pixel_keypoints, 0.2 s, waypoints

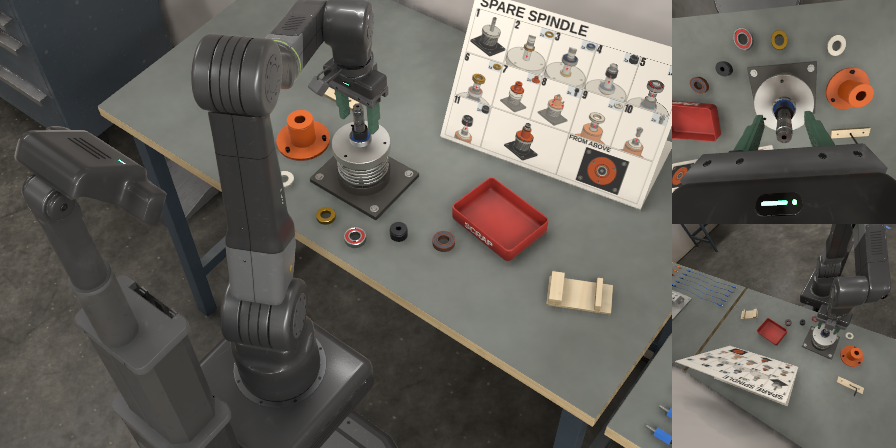R 42 -195 1655, 8 62 78, -77 -46 45, 58. Base. Camera 1349, -9 -62 -78

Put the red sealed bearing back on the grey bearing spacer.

R515235466536326467503300468 B500500500
